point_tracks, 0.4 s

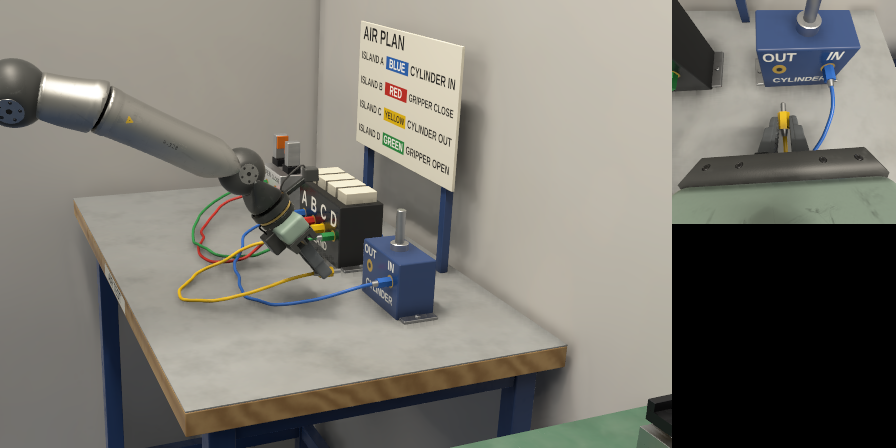R -26 76 1568, 57 72 40, 39 20 -90, 15. Camera 626, 3 -95 -31
0: (278.3, 216.8, 1.519)
1: (316.2, 265.2, 1.583)
2: (323.8, 270.2, 1.552)

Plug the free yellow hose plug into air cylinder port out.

0: (280.8, 217.8, 1.523)
1: (319.8, 266.7, 1.582)
2: (324.5, 269.5, 1.564)
